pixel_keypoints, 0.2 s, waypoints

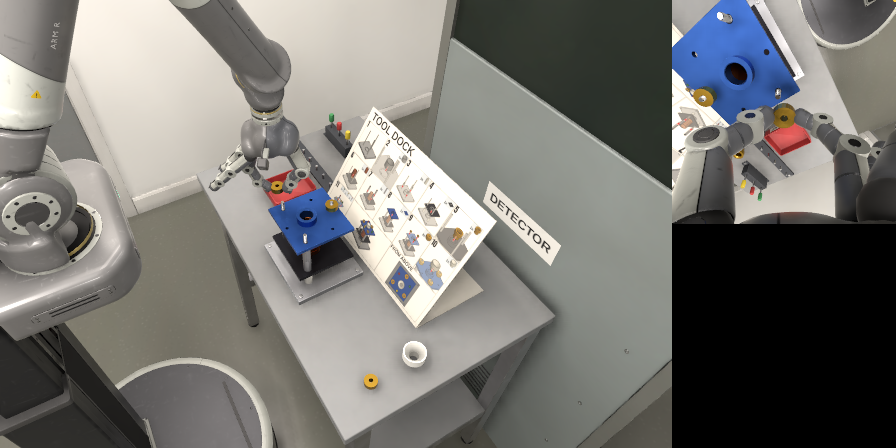R -126 -85 1073, 1 66 75, -99 -7 8, 20, tips 0 -23 175, 30 126 156, 0 20 177, -30 121 160. Base. Camera 1792, -1 -66 -75

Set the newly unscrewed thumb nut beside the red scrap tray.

R429368513441437509431431514t500523490i500500500m500464482r500505495 B500500500
